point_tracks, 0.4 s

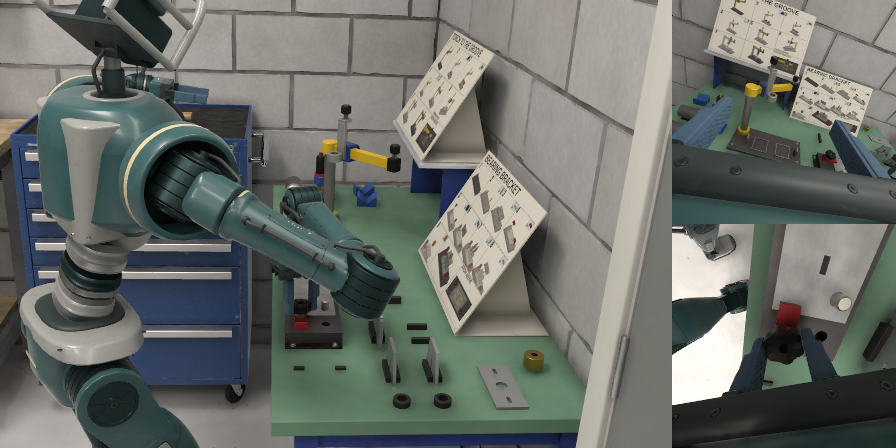R -67 156 1472, -4 93 37, 87 -15 46, 39. L -318 -306 1832, 98 11 16, 12 29 -95, 110. Base. Camera 750, 4 -93 -36
0: (301.3, 247.0, 1.428)
1: (286.0, 307.5, 1.459)
2: (313.6, 301.4, 1.486)
10: (150.5, 87.8, 1.812)
11: (200.7, 98.5, 1.770)
12: (202.8, 91.3, 1.893)
base: (0.000, 0.000, 0.000)

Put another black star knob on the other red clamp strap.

0: (303.4, 246.9, 1.429)
1: (296.6, 303.0, 1.477)
2: (305.8, 305.6, 1.469)
10: (150.7, 87.8, 1.812)
11: (200.8, 98.5, 1.770)
12: (203.0, 91.4, 1.894)
